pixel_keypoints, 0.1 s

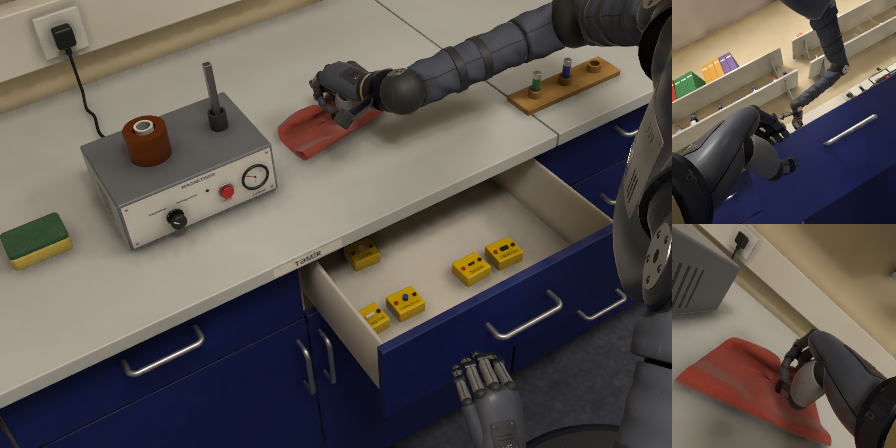R -21 -209 1518, -27 38 88, -61 -78 15, 0, tips 17 39 106, 19 52 108, 7 45 63, -10 42 56, -22 42 51. L 209 212 1180, -15 -38 91, 13 91 40, 32, tips 15 -23 124, 21 -70 125, 4 -70 125, -12 -70 122, -27 -72 109. Camera 1093, -7 -72 -69

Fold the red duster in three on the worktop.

R513282496493333498486320496t501506496i501494497m500499501r500500500l500500500 L676800500648745499646703501t500500500i500500500m500500500r500501500l500500500
